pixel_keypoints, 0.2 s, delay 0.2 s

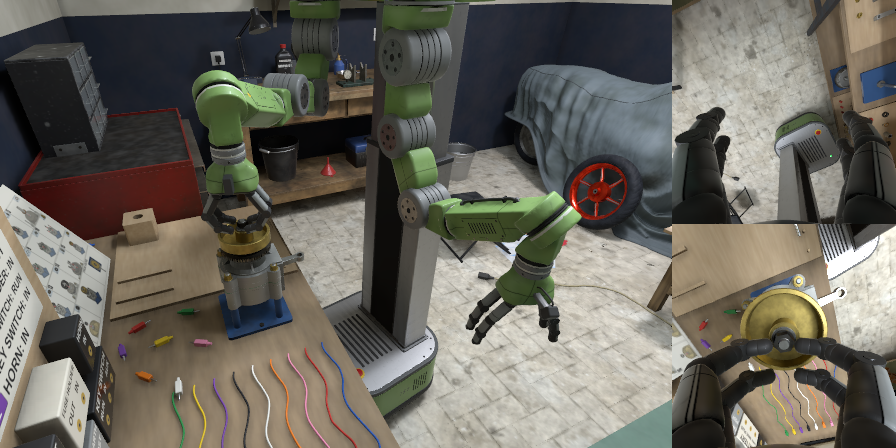R -190 10 770, 1 85 53, 100 -5 6, 21, tips 19 -18 130, 18 18 131, -18 18 130, -18 -17 130. L 344 209 756, 1 85 52, -100 2 -2, 126, tips 18 74 147, 18 -74 147, -18 -74 147, -18 74 147. Base. Camera 645, -1 -85 -52

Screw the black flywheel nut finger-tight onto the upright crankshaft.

R404421510404510489421495528t500500500i500500500m500500500r500500500 L688586500636658500709655500 B500500500
